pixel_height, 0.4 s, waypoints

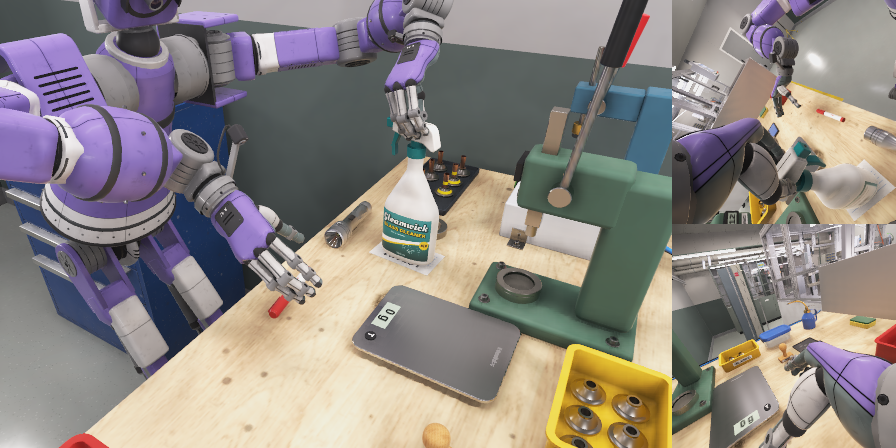R -46 411 574, 71 68 17, 23 0 -97, 96, tips 15 -13 123, 21 104 125, 4 106 125, -12 107 122. L 133 298 792, 28 94 -22, 62 0 78, 18, tips 14 -29 124, 19 -62 125, 4 -62 126, -13 -61 122. Camera 555, 0 52 85, 100 0 0

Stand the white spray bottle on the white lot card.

R303258145500501501500t500500500i500501500m500500500r500500500 L414129256501499500505t500503500i500497500m500497500r501498500
